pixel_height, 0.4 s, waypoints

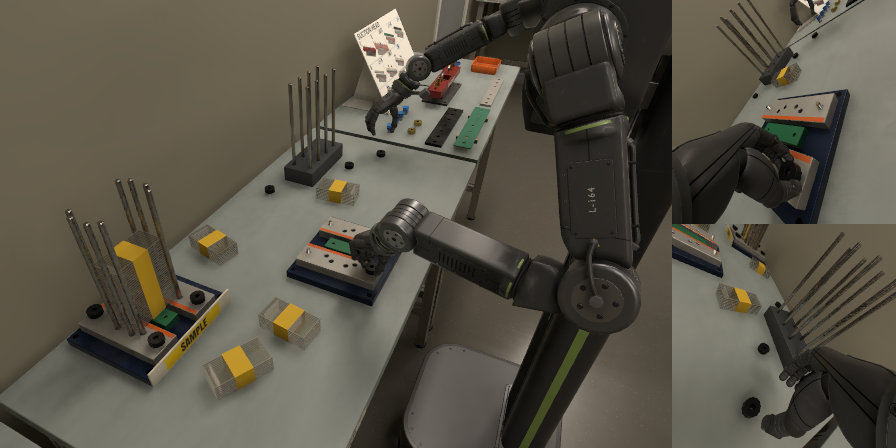R 144 603 1247, 0 100 0, -97 0 -25, 45, tips 13 11 105, 17 69 105, 3 69 105, -11 69 102, -23 71 91. L 78 635 685, -1 100 0, 52 0 -86, 20, tips 14 -22 104, 20 -55 105, 5 -54 105, -8 -35 48, -18 -34 43. Base. Camera 691, 0 61 79, 100 -1 0

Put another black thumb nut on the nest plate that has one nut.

R382129088500500500501t500500500i500500500m500500500r500501500l500500500 L370266055500591499485t503469487i498515495m499516493r500500500l500499500 B500500500
